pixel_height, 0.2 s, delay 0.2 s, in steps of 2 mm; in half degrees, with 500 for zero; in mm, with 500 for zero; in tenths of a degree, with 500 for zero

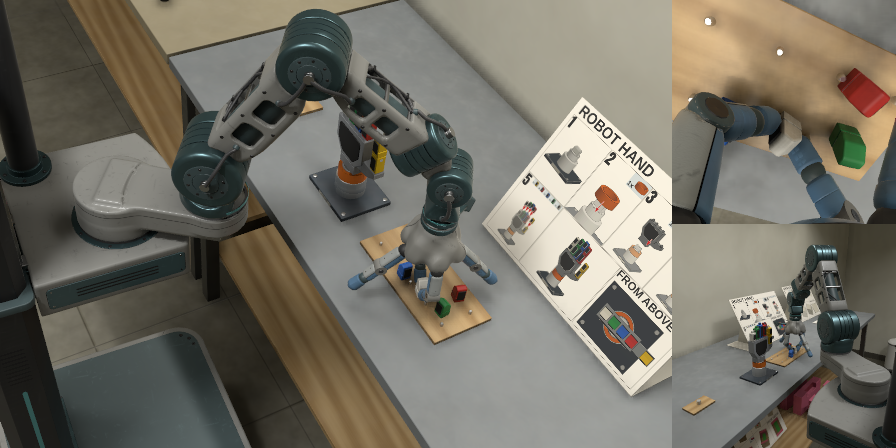R 253 1163 943, 0 100 0, 12 0 -99, 14, tips 0 -17 156, 121 0 141, 0 17 155, -121 0 141. Base. Camera 2044, 6 73 68, 100 -9 0

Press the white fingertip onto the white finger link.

R422272454500496500486t500528482i489500509m500459468r511500509 B500500500
